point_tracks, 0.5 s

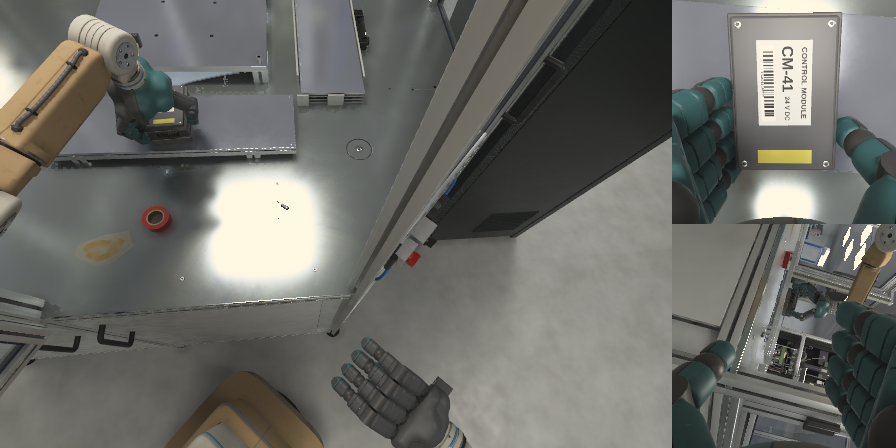R 49 274 630, -77 -57 29, -14 -28 -95, 95, tips 0 -62 181, 43 58 184, 14 58 184, -14 58 184, -43 58 184. L -422 -259 801, -14 14 98, 98 -13 16, 93, tips 0 62 180, 43 -57 184, 14 -57 184, -14 -57 184, -43 -57 184. Camera 745, 8 -41 -91
0: (411.8, 409.4, 0.595)
1: (362.3, 360.3, 0.685)
2: (358.1, 367.8, 0.576)
3: (0.000, -0.062, 0.181)
4: (0.043, 0.058, 0.184)
5: (0.014, 0.058, 0.184)
6: (-0.014, 0.058, 0.184)
7: (-0.043, 0.058, 0.184)
10: (142.7, 92.1, 0.683)
11: (188.4, 116.4, 0.810)
12: (139.8, 120.0, 0.792)
13: (0.000, 0.062, 0.180)
14: (0.043, -0.057, 0.184)
15: (0.014, -0.057, 0.184)
16: (-0.014, -0.057, 0.184)
17: (-0.043, -0.057, 0.184)

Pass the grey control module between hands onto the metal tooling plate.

0: (411.8, 409.4, 0.596)
1: (362.3, 360.2, 0.685)
2: (358.1, 367.8, 0.576)
4: (0.043, 0.059, 0.184)
5: (0.014, 0.059, 0.184)
6: (-0.014, 0.059, 0.184)
7: (-0.043, 0.059, 0.184)
10: (142.8, 91.8, 0.683)
11: (194.1, 115.8, 0.812)
12: (133.7, 120.2, 0.790)
13: (0.000, 0.076, 0.180)
14: (0.043, -0.071, 0.184)
15: (0.014, -0.071, 0.184)
16: (-0.014, -0.071, 0.184)
17: (-0.043, -0.071, 0.184)
